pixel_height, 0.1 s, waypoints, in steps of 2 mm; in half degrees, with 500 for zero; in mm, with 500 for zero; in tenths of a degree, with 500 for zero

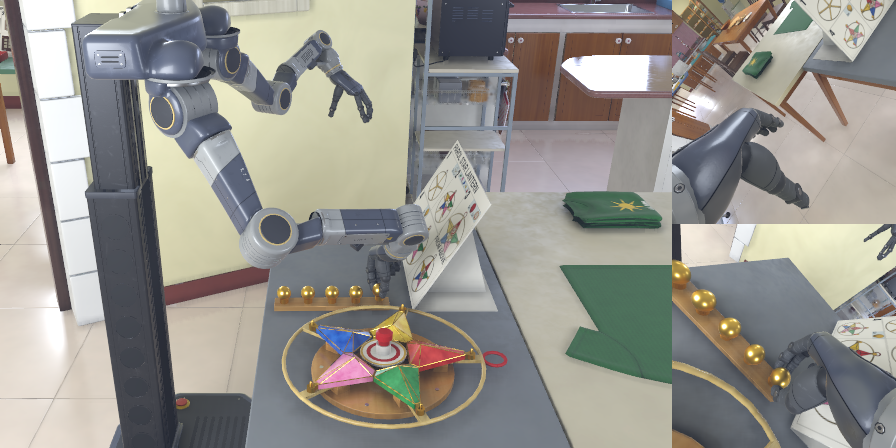R 105 824 1415, 0 100 0, -29 0 96, 21, tips 15 29 124, 25 65 125, 6 65 124, -10 40 63, -21 40 56. L 43 651 2171, -1 100 0, -91 0 42, 96, tips 15 12 123, 21 -106 124, 4 -106 125, -13 -107 122, -28 -104 102. Base. Camera 1650, 0 43 91, 100 -1 0

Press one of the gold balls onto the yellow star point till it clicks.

R380272433500501500486t502523492i497485496m499489496r500500496l500500497 L347115500500500500500 B500500500
